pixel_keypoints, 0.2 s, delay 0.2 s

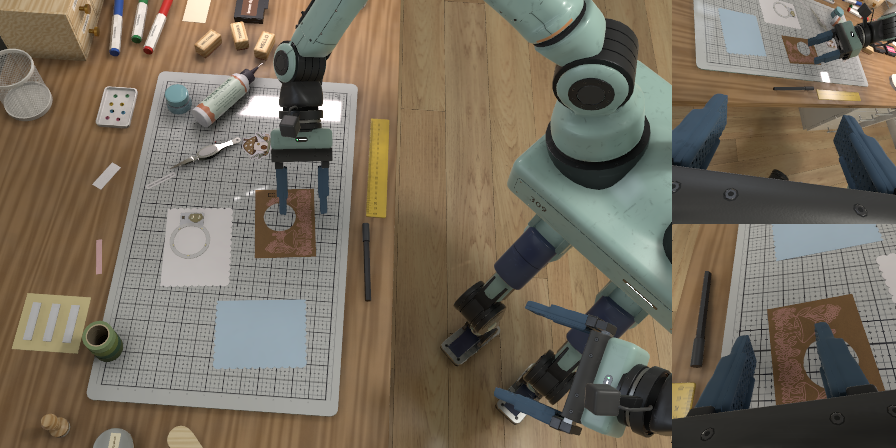R -52 -29 1102, 2 98 19, -100 2 -4, 53. L 215 147 784, -68 -20 71, 37 -93 9, 94. Camera 1771, 3 -45 -89

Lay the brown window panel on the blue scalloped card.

R465362502489473503444474503 L788749500
